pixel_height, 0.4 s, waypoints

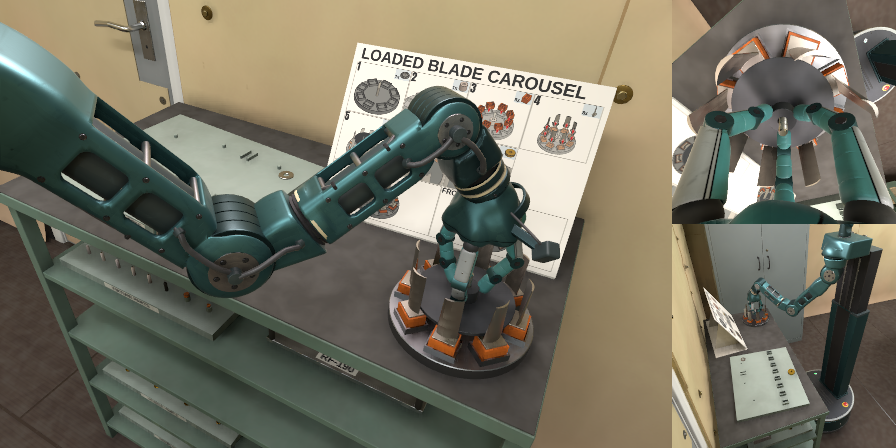R 192 451 485, 0 100 0, -100 0 -2, 28, tips 0 -24 152, 19 11 153, -19 11 152. Base. Camera 523, 2 59 80, 100 -4 0

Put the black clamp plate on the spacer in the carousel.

R466278079500500500511t500493499i507504499m493504499 B500500500
